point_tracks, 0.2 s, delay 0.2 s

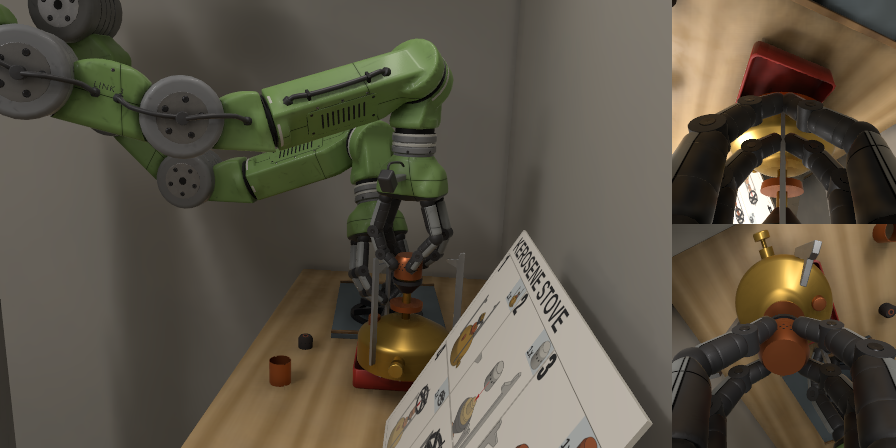R 102 51 870, -2 97 23, -87 -13 47, 11, tips 19 -12 145, 18 14 145, -18 18 146, -18 -18 146. L 75 113 975, 9 99 -14, 96 -5 28, 0, tips 19 4 145, 18 -6 146, -18 -7 146, -18 6 147. Base. Camera 427, 2 -97 -22
0: (411.5, 174.4, 0.843)
1: (417.4, 260.8, 0.863)
2: (397.3, 257.4, 0.877)
3: (0.019, -0.012, 0.145)
4: (0.018, 0.014, 0.145)
5: (-0.018, 0.018, 0.146)
6: (-0.018, -0.018, 0.146)
10: (374.7, 219.8, 0.992)
11: (388.3, 294.3, 0.978)
12: (376.4, 295.3, 0.972)
13: (0.019, 0.004, 0.145)
14: (0.018, -0.006, 0.146)
15: (-0.018, -0.007, 0.146)
16: (-0.018, 0.006, 0.147)
base: (0.000, 0.000, 0.000)

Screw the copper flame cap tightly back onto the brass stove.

0: (411.0, 175.1, 0.845)
1: (409.4, 261.6, 0.862)
2: (405.5, 257.6, 0.881)
3: (0.018, 0.009, 0.133)
4: (0.019, -0.020, 0.124)
5: (-0.017, -0.020, 0.124)
6: (-0.017, 0.021, 0.123)
10: (374.3, 219.7, 0.992)
11: (387.8, 294.2, 0.978)
12: (375.9, 295.2, 0.972)
13: (0.019, -0.020, 0.130)
14: (0.018, 0.029, 0.121)
15: (-0.018, 0.029, 0.121)
16: (-0.018, -0.032, 0.119)
